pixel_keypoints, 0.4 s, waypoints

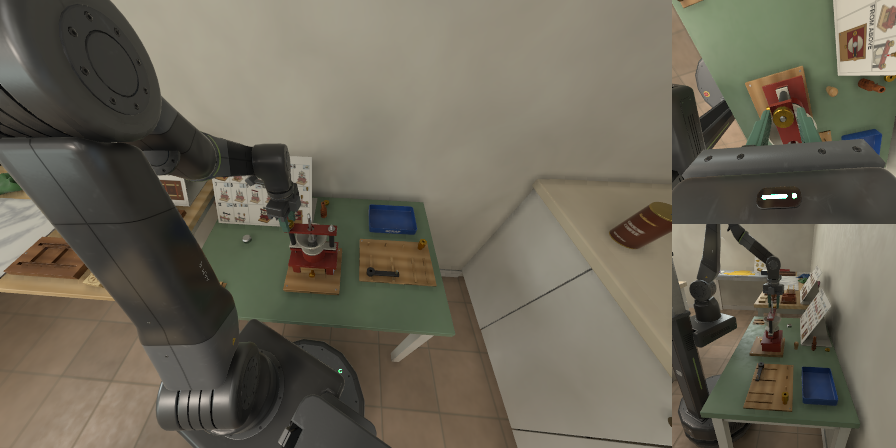R -145 -3 692, 0 64 77, 26 -75 61, 37. Base. Head -61 50. Camera 776, 0 -64 -77

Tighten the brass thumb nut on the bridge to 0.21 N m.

R445454501458505506448489496 B500500500
